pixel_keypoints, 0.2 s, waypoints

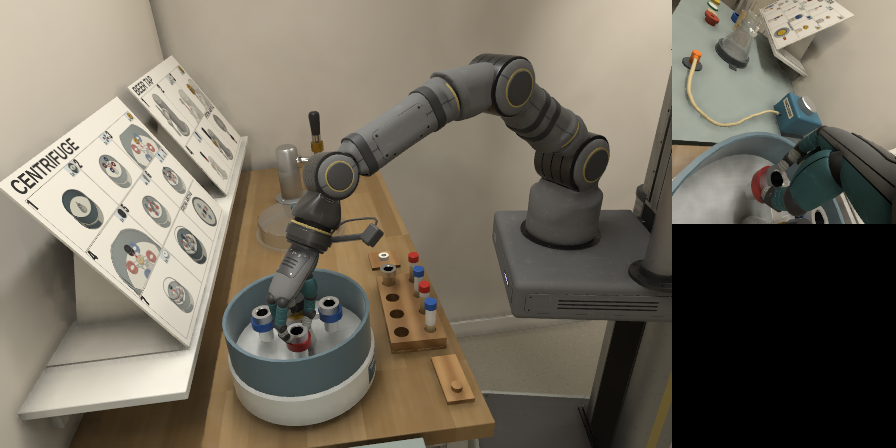R -54 145 662, 7 88 47, -66 40 -64, 12, tips 14 22 104, 13 56 105, 6 38 53. Base. Camera 563, -9 -88 -47

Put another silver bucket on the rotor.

R449545501469645503451667499t500497500i500503500m500499501 B500500500
